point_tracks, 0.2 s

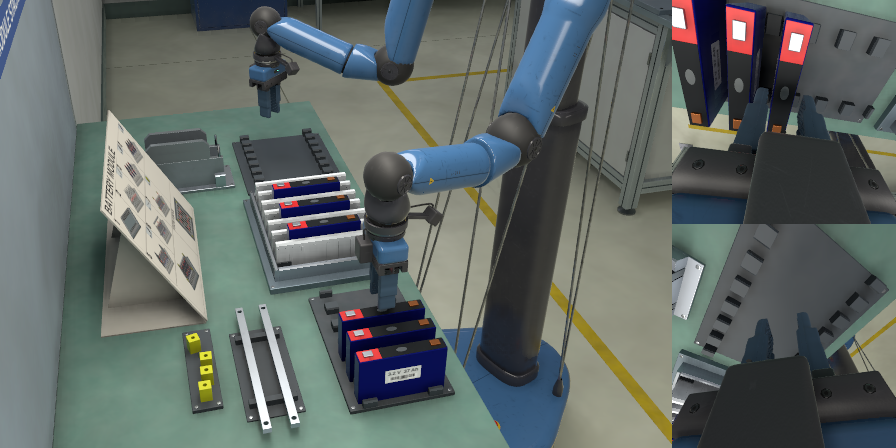R -167 -290 1930, 0 85 53, 53 -45 72, 28. L 78 117 1276, -1 85 53, -25 -51 82, 33. Base. Camera 895, 0 -85 -53
0: (266.7, 63.4, 1.866)
1: (263.4, 112.0, 1.913)
2: (274.5, 105.5, 1.947)
10: (384.3, 232.4, 1.212)
11: (376.7, 283.6, 1.298)
12: (386.3, 302.3, 1.254)
base: (0.000, 0.000, 0.000)

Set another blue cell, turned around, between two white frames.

0: (266.7, 63.4, 1.866)
1: (263.3, 112.1, 1.913)
2: (274.4, 105.6, 1.947)
10: (383.7, 241.7, 1.223)
11: (376.3, 291.9, 1.308)
12: (385.8, 310.7, 1.264)
